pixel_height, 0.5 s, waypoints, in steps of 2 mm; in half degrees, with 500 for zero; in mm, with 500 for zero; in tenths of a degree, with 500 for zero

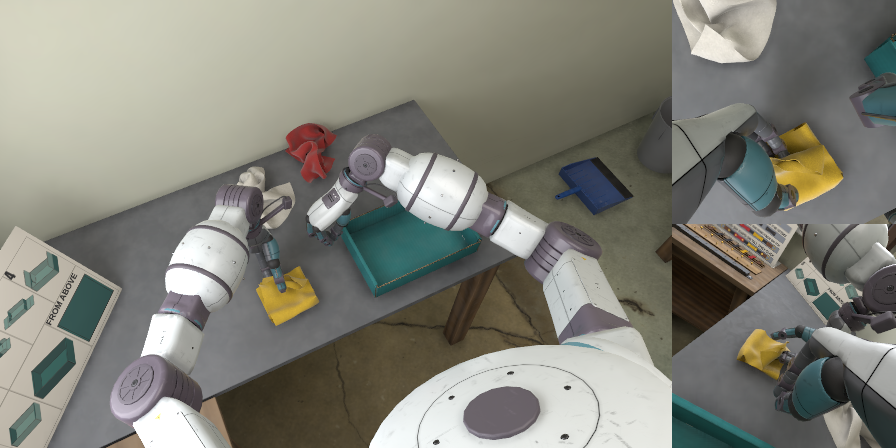R -54 1153 663, 0 100 0, -91 0 -42, 0, tips 21 51 153, 30 66 155, 6 63 154. L -183 1216 573, 34 62 -71, 27 -79 -56, 35, tips 21 -30 153, 30 -85 154, 6 -85 155. Base. Camera 2007, -3 85 52, 100 4 0

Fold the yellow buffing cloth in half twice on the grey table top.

Rt501503499i500497499m500499500 L275275396500500500501t501500500i500500500m500500500 B500500500
